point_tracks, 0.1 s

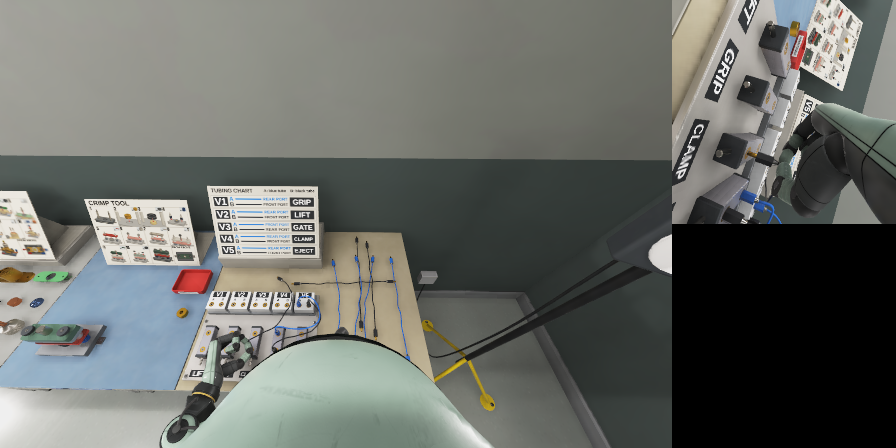R -279 376 742, 66 -20 72, -69 -54 48, 0, tips 23 46 129, 26 61 132, 8 54 75, -14 52 67. Base. Head 0 49. Camera 903, 0 -66 -75
0: (209.6, 363.1, 0.655)
1: (250.3, 341.5, 0.737)
2: (247.1, 336.7, 0.747)
3: (0.023, 0.046, 0.129)
4: (0.026, 0.061, 0.132)
5: (0.008, 0.054, 0.075)
6: (-0.014, 0.052, 0.067)
base: (0.000, 0.000, 0.000)
head: (0.001, 0.851)

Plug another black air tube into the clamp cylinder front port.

0: (210.4, 363.5, 0.658)
1: (250.7, 341.8, 0.741)
2: (247.5, 337.1, 0.750)
3: (0.024, 0.057, 0.123)
4: (0.027, 0.049, 0.123)
5: (0.009, 0.054, 0.075)
